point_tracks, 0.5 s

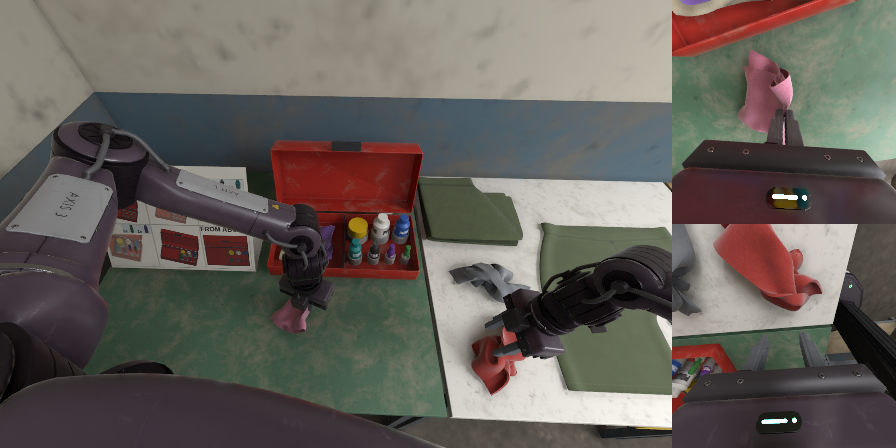R 331 236 608, -25 59 77, -3 78 -62, 44. L -67 198 720, -3 61 79, 92 32 -21, 3. Base. Head 17 52. Camera 758, 0 -62 -79
0: (541.0, 317.2, 0.517)
1: (490.7, 322.1, 0.628)
2: (500.1, 353.8, 0.589)
10: (305.1, 281.9, 0.624)
11: (312.1, 305.7, 0.717)
12: (303.5, 302.2, 0.722)
base: (0.000, 0.000, 0.000)
head: (0.300, 0.902)

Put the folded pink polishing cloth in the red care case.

0: (540.8, 317.1, 0.517)
1: (490.5, 322.0, 0.628)
2: (499.9, 353.6, 0.589)
10: (295.8, 266.3, 0.593)
11: (305.1, 293.4, 0.685)
12: (297.0, 291.3, 0.689)
head: (0.301, 0.902)
